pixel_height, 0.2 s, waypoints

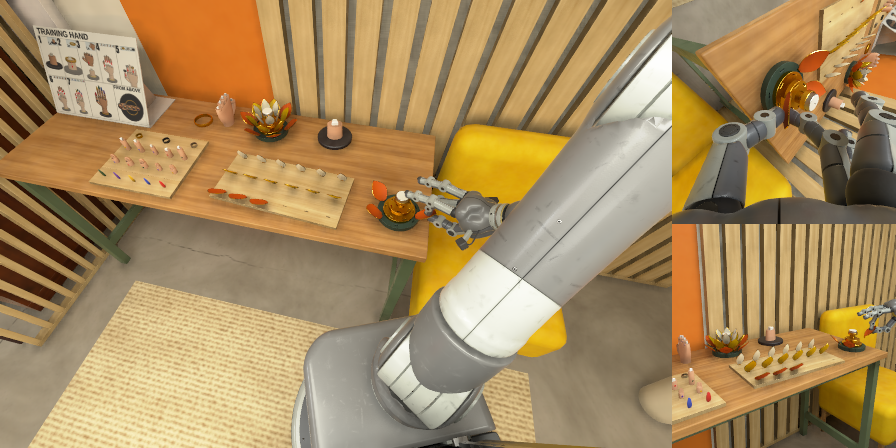R 265 670 483, -54 67 51, -54 -74 41, 0, tips 0 -10 175, 30 95 176, 0 9 177, -30 94 177. Base. Head -10 56. Camera 772, 0 83 56, 100 0 0

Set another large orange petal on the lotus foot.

R430218082500500501501t500509496m500487494r500500500 B500500500 E499500
